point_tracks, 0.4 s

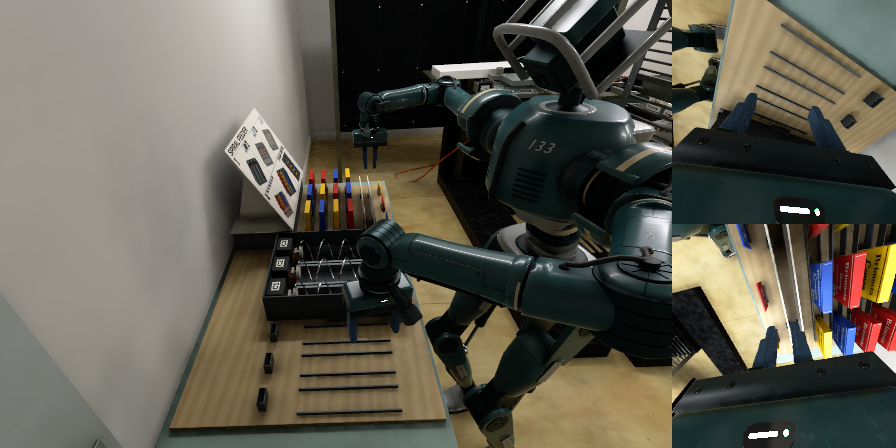R 117 -205 1214, 6 83 55, -100 6 2, 19. L 72 198 656, 1 81 59, -96 16 -21, 72. Base. Camera 678, -5 -84 -55
0: (368.9, 129.8, 1.148)
1: (374.7, 163.4, 1.213)
2: (363.3, 164.1, 1.214)
10: (377.2, 283.9, 0.586)
11: (349.6, 334.8, 0.647)
12: (396.2, 323.7, 0.666)
base: (0.000, 0.000, 0.000)

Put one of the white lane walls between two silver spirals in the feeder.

0: (367.6, 131.9, 1.151)
1: (374.2, 165.3, 1.215)
2: (362.8, 166.1, 1.217)
10: (377.2, 284.1, 0.586)
11: (349.8, 334.9, 0.647)
12: (396.1, 323.9, 0.666)
